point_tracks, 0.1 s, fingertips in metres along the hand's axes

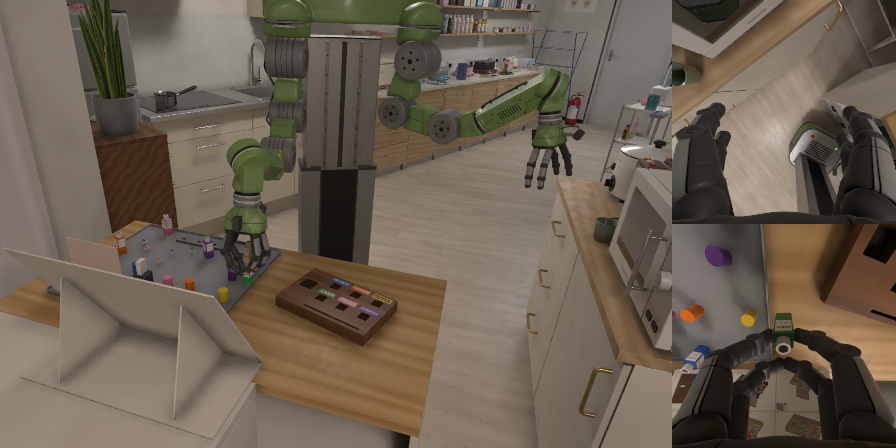R -213 102 1061, -9 95 28, 96 16 -23, 16, tips 18 -16 146, 18 16 146, -18 5 144, -18 -6 143. L 600 -131 1289, 13 94 32, -79 30 -54, 126, tips 18 74 147, 18 -74 147, -18 -74 147, -18 74 147. Base. Camera 672, 4 -90 -43
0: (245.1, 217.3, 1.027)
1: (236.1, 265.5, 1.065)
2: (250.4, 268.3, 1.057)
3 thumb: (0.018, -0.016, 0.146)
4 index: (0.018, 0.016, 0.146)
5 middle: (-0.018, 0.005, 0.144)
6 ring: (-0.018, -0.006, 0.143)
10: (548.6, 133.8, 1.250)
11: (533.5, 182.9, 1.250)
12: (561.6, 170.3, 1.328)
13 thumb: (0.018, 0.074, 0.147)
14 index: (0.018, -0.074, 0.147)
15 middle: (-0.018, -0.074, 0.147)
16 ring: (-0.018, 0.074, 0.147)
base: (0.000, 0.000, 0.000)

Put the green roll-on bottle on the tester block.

0: (272.1, 219.5, 1.024)
1: (264.4, 267.7, 1.062)
2: (272.5, 270.0, 1.055)
3 thumb: (0.018, -0.001, 0.140)
4 index: (0.018, -0.006, 0.136)
5 middle: (-0.018, -0.011, 0.135)
6 ring: (-0.018, 0.009, 0.135)
10: (548.7, 133.8, 1.250)
11: (533.5, 182.8, 1.250)
12: (561.5, 170.4, 1.328)
